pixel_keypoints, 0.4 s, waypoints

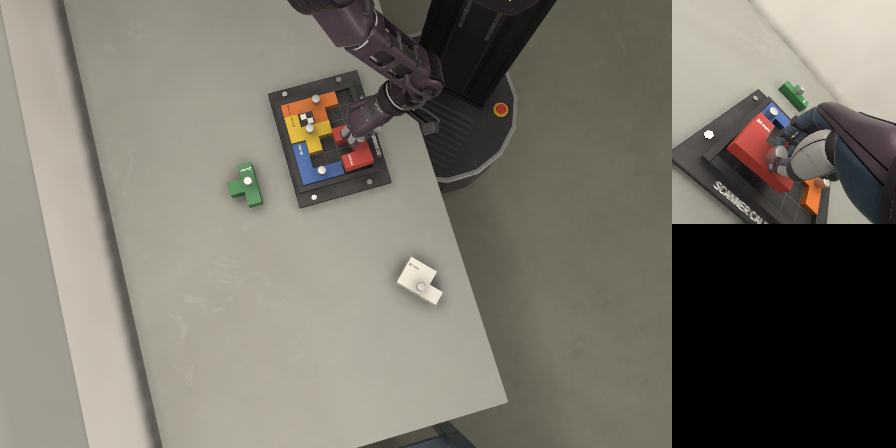R 52 -172 1085, -5 17 98, -93 35 -11, 9, tips 12 32 105, 19 55 104, 4 52 103, -7 27 57, -16 28 52. Base. Camera 1130, 0 -16 -99

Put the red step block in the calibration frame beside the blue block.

R531341504531367504521372505t501520492i498490497m500493497r500499500l501500500 B500500500
